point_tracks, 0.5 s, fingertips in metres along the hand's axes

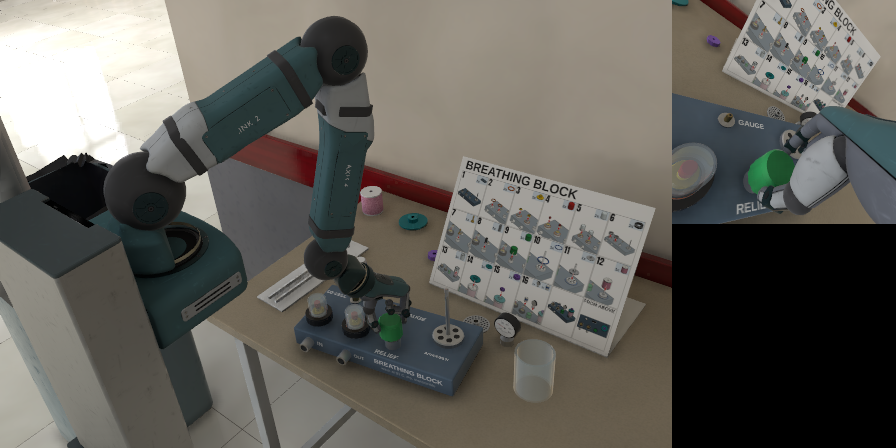R 107 190 1318, 12 83 54, 92 -29 25, 26, tips 15 18 124, 15 72 126, 6 45 63. Base. Camera 996, -12 -83 -54
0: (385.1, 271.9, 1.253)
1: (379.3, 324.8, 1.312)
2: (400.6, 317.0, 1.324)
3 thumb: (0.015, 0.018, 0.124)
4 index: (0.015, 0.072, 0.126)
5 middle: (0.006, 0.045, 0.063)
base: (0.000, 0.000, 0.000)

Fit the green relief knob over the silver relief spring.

0: (386.4, 274.5, 1.257)
1: (384.1, 325.8, 1.318)
2: (398.3, 320.7, 1.325)
3 thumb: (0.014, 0.027, 0.123)
4 index: (0.016, 0.063, 0.124)
